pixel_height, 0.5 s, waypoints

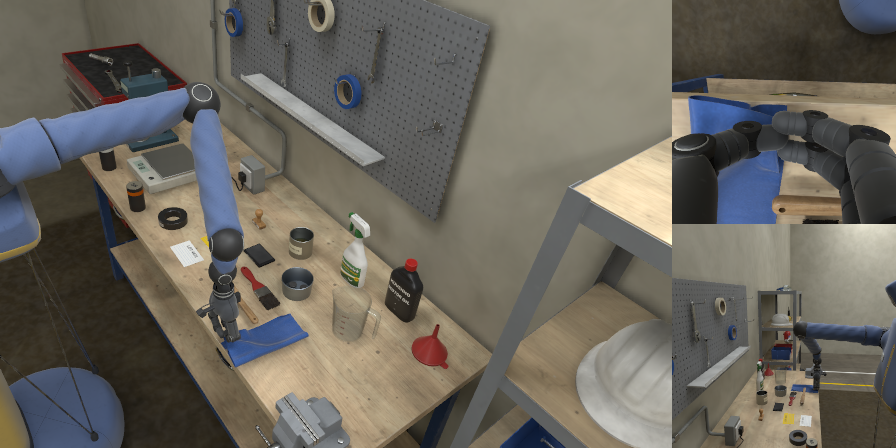R -207 1262 1043, 1 100 0, -60 0 80, 0, tips 0 -8 158, 15 -1 158, -15 5 161. Camera 1298, 6 61 79, 99 -10 0

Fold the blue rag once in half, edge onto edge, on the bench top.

R224338014500500500501t500512491i500493495m500488492
